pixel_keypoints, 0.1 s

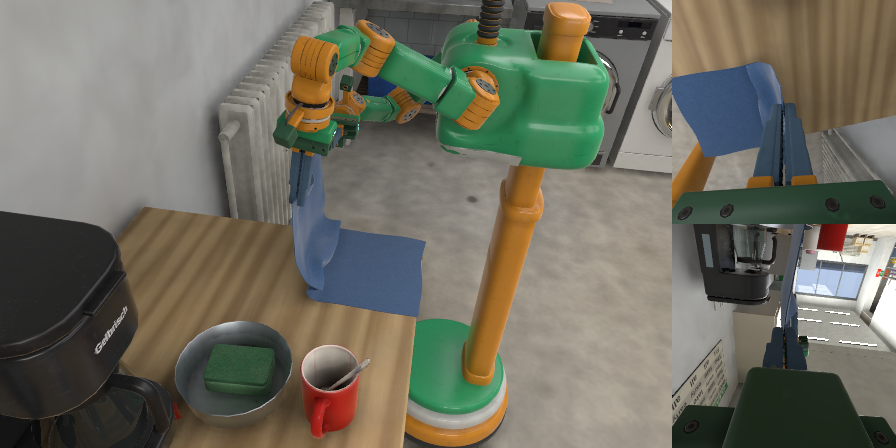R -26 -142 981, -26 53 -81, 97 16 -20, 2. L -61 -44 834, -14 77 62, -96 -27 12, 2. Camera 1516, 1 -80 -60

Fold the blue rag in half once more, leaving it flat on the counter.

R501351500482386499490387500 L469360499457455499467460500
